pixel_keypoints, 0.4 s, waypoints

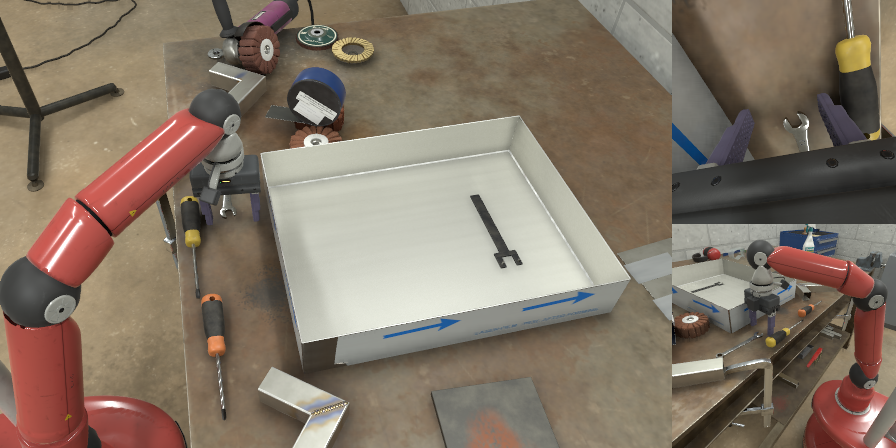R -184 -16 1086, -1 67 74, -99 8 -8, 71. Camera 1669, 0 -67 -74

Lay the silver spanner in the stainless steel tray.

R384370528410443525375447527
